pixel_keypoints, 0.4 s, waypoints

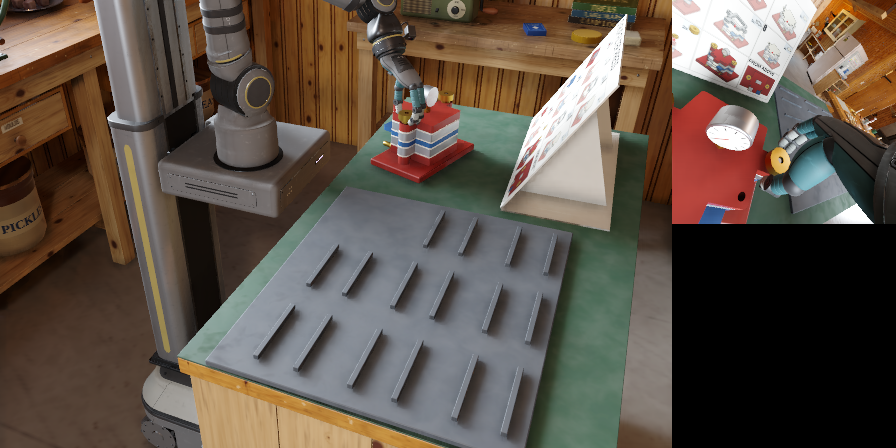R 139 -215 1297, 1 84 55, 47 48 -74, 44, tips 13 11 105, 18 67 105, 3 68 105. Base. Camera 657, -1 -84 -55

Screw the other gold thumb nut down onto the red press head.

R572245501553331490585338512t500500500i500500500m500500500 B500500500
